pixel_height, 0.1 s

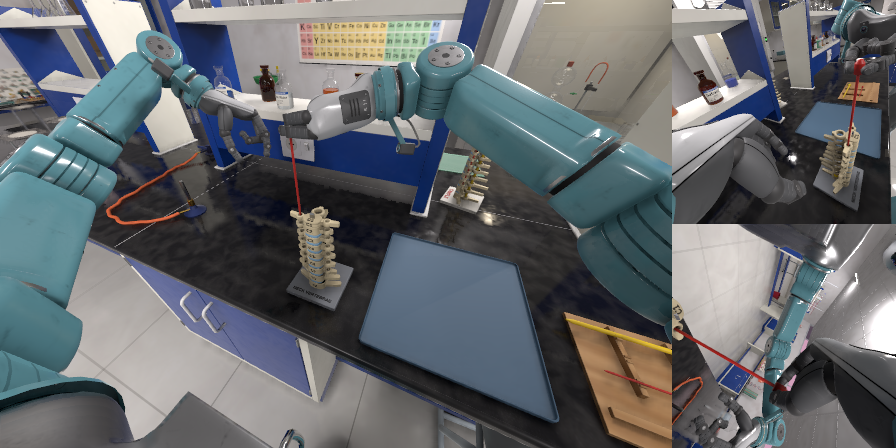R -73 111 378, -77 28 58, -61 -4 -79, 1, tips 15 36 124, 16 59 125, 7 45 62. L -187 199 486, 25 88 -40, -85 0 -52, 29, tips 15 -16 125, 15 -77 126, 7 -43 74. Base. Head 23 40. Camera 526, 0 64 77, 100 0 0

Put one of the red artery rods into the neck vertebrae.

R289131408500500500499t501510497i502490497m500500500 L252153327500500500501t500500500i500500500m500500499
